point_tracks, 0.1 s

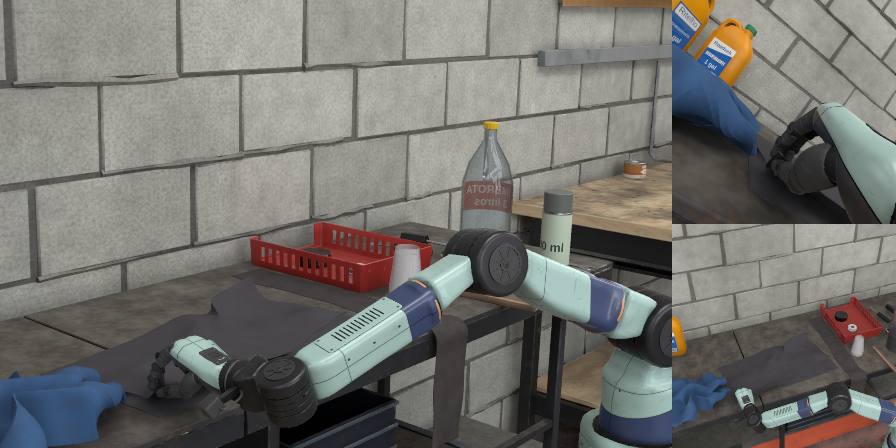R -265 245 1554, -63 52 58, -50 -84 20, 0, tips 16 41 123, 23 53 125, 7 54 125, -10 43 56, -22 42 51. Camera 1524, 2 -98 -22
0: (204.1, 350.0, 1.485)
1: (162.6, 391.1, 1.552)
2: (156.4, 379.5, 1.556)
3: (0.016, 0.041, 0.123)
4: (0.023, 0.053, 0.125)
5: (0.007, 0.054, 0.125)
6: (-0.010, 0.043, 0.056)
7: (-0.022, 0.042, 0.051)

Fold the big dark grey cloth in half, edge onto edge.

0: (205.3, 357.9, 1.482)
1: (164.0, 398.7, 1.549)
2: (157.9, 387.1, 1.554)
3: (0.019, 0.065, 0.112)
4: (0.021, 0.041, 0.119)
5: (0.005, 0.043, 0.119)
6: (-0.010, 0.044, 0.056)
7: (-0.021, 0.041, 0.052)
